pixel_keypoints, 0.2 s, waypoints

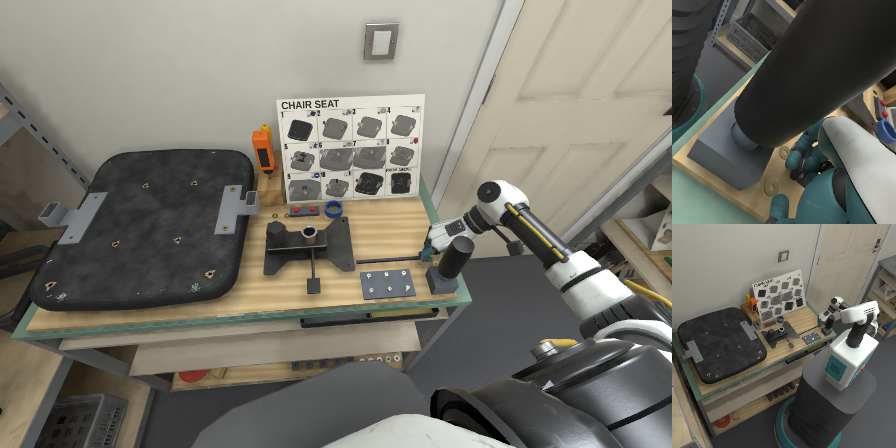R 266 96 755, -2 63 78, -99 8 -10, 15, tips 17 26 106, 17 69 108, 7 44 74, -10 40 66, -22 39 60. Base. Head -20 50. Camera 677, 0 -63 -78

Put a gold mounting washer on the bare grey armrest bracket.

R613515512606554511590556510t500500500i500499500m500500500r500500500l500500500 B500500500
